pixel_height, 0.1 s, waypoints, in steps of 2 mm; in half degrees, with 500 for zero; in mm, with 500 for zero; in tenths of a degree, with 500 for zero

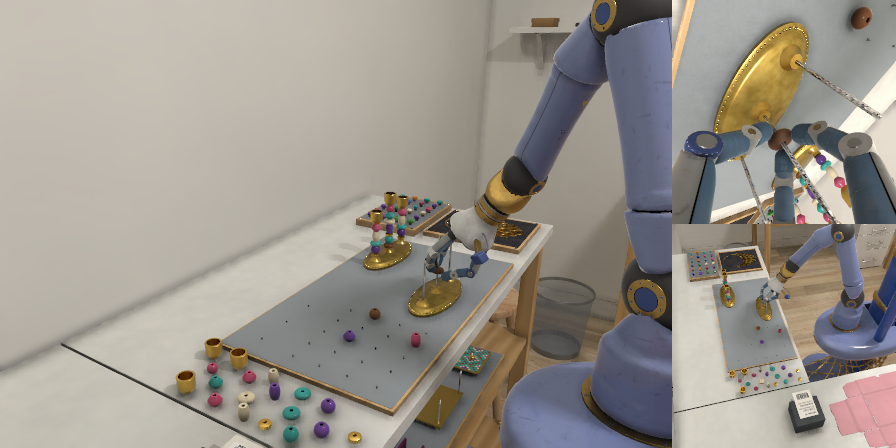R 202 432 978, -48 82 31, -69 -57 44, 20, tips 0 -21 146, 15 8 145, -15 8 145. Base. Camera 1330, 0 33 94, 100 0 0

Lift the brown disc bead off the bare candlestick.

R437265450499500499504t500499500i501500500m498501500 B500500500
